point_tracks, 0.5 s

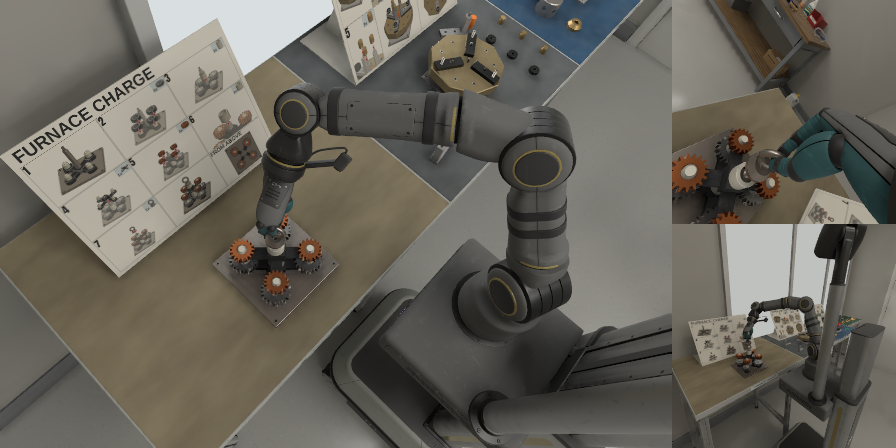R -100 8 780, -10 40 91, -43 81 -40, 0, tips 12 36 104, 14 43 105, 5 38 53. Base. Camera 912, 10 -40 -91
0: (272.8, 194.8, 0.671)
1: (277.1, 223.0, 0.784)
2: (271.2, 232.8, 0.776)
3: (0.012, 0.036, 0.104)
4: (0.014, 0.043, 0.105)
5: (0.005, 0.038, 0.053)
base: (0.000, 0.000, 0.000)

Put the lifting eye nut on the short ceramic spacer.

0: (273.6, 195.6, 0.680)
1: (277.7, 223.3, 0.794)
2: (271.9, 233.0, 0.786)
3: (0.014, 0.046, 0.101)
4: (0.016, 0.033, 0.101)
5: (0.005, 0.037, 0.053)
